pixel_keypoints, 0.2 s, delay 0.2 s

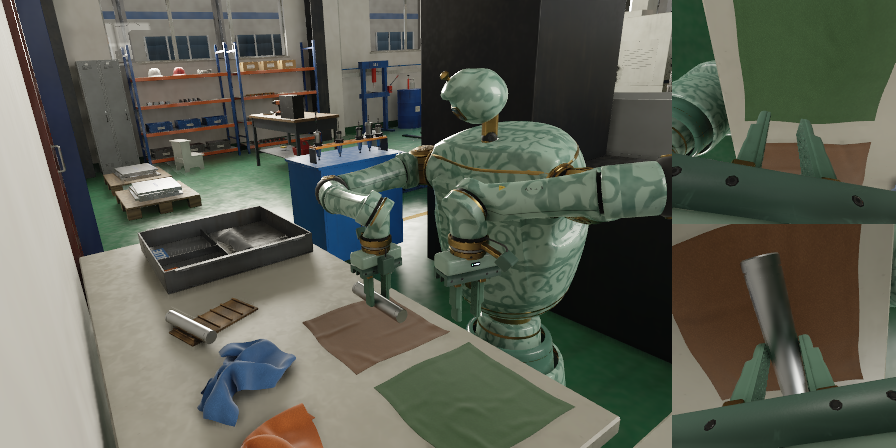R 96 169 1017, 6 94 33, 85 -22 48, 32. L 244 164 827, 7 94 33, -95 16 -26, 30. Base. Camera 570, -7 -94 -32

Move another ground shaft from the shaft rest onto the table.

R539539501533614504547606499 L630541500 B500500500
